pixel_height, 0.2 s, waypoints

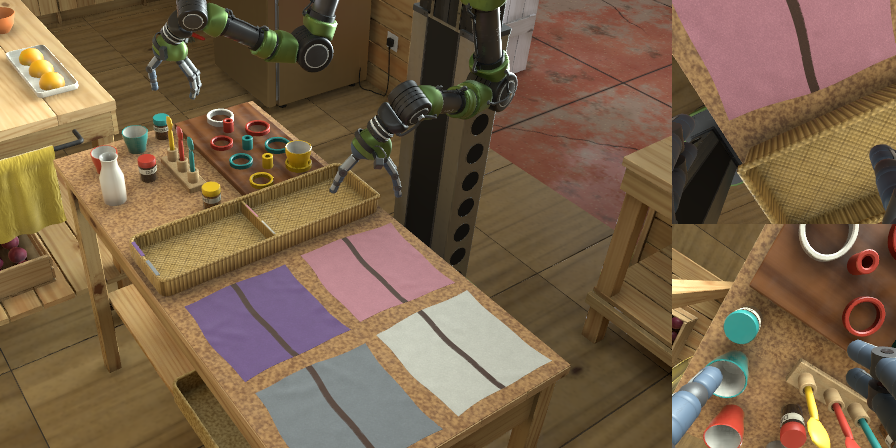R -390 1014 1862, 1 100 0, 96 -1 -27, 94, tips 0 -56 145, 12 55 147, -12 55 147. L 106 1057 1495, -5 100 -2, -100 -5 -8, 126, tips 0 75 145, 12 -74 147, -12 -74 147. Base. Camera 1183, 2 61 79, 100 -3 0

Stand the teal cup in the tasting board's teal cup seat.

R153092158500507501501t500499500i500500500m500500500 L365187126 B500500500
